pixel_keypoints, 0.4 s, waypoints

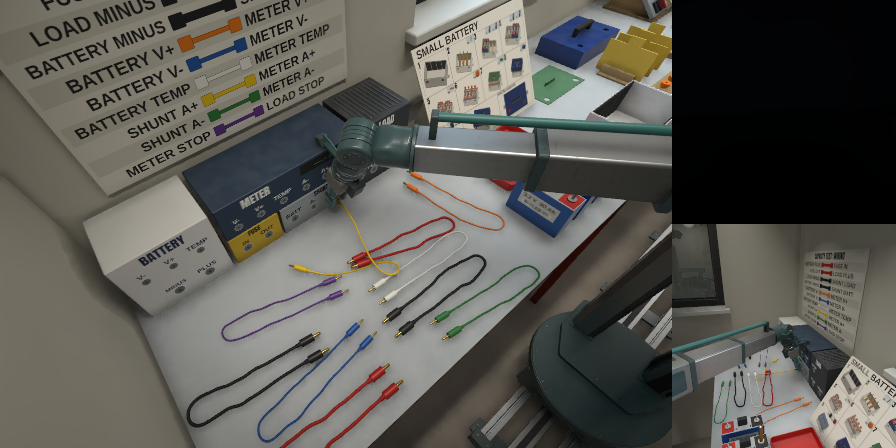R 2 -66 865, -17 35 92, 78 -52 34, 23. Base. Camera 700, -6 -60 -80

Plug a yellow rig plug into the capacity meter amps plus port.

R505428425488475430501459435 B500500500
